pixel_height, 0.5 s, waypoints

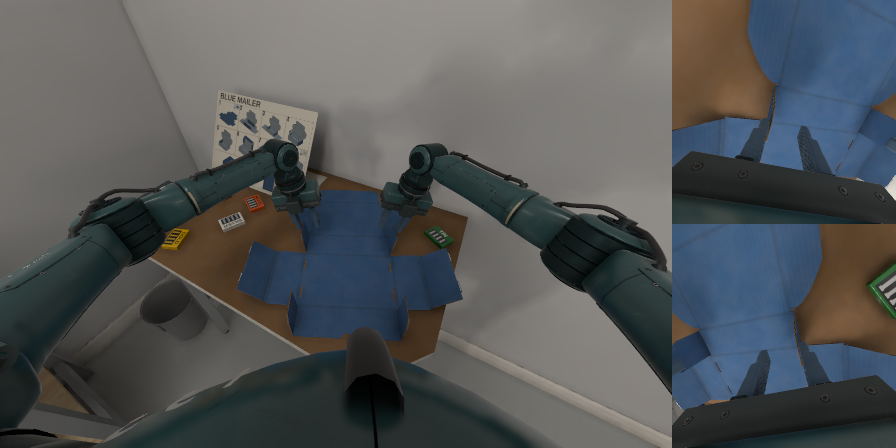R 146 483 467, -22 98 2, 97 22 -4, 41. L -75 483 476, 20 98 -1, 98 -20 -3, 40. Base. Camera 575, 0 71 70, 100 0 0

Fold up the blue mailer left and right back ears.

R371228079500500518500 L325227076500500482500 B500500500
